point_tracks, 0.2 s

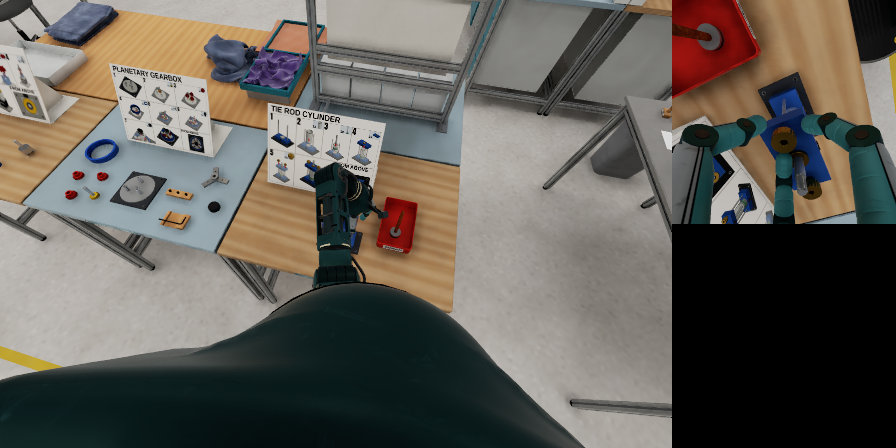R 56 -13 883, 1 50 87, -93 32 -17, 42, tips 0 -29 152, 25 15 153, -26 15 152. Base. Camera 1720, 0 -50 -87
0: (354.9, 196.5, 0.779)
1: (362.0, 215.7, 0.889)
2: (343.7, 222.0, 0.878)
3: (0.000, -0.029, 0.152)
4: (0.025, 0.015, 0.153)
5: (-0.026, 0.015, 0.152)
base: (0.000, 0.000, 0.000)

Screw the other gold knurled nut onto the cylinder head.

0: (354.9, 196.7, 0.780)
1: (361.8, 215.9, 0.889)
2: (343.7, 222.1, 0.878)
4: (0.025, 0.014, 0.153)
